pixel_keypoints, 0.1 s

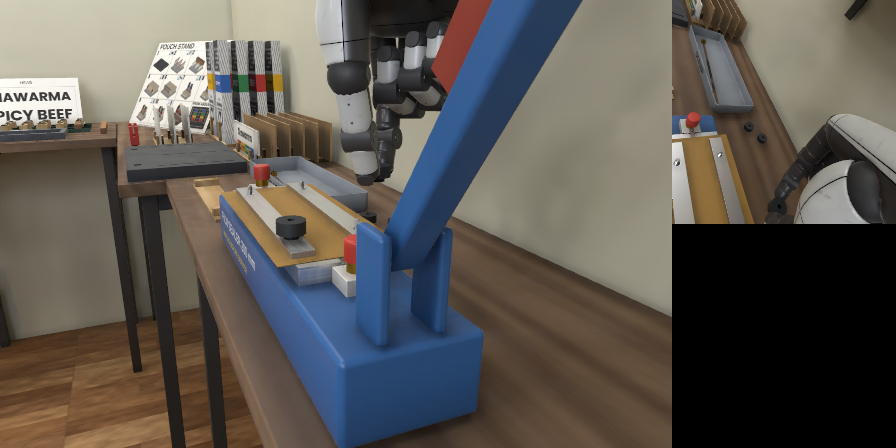R 35 -58 435, 2 95 31, 46 -28 84, 7, tips 22 46 176, 22 84 178, 10 63 89, -14 61 80, -32 59 73. Base. Camera 205, 0 -95 -31

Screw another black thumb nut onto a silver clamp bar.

R537162451530402459536396451t500508498i501492498m500500500r500500500l500500500 B500500500
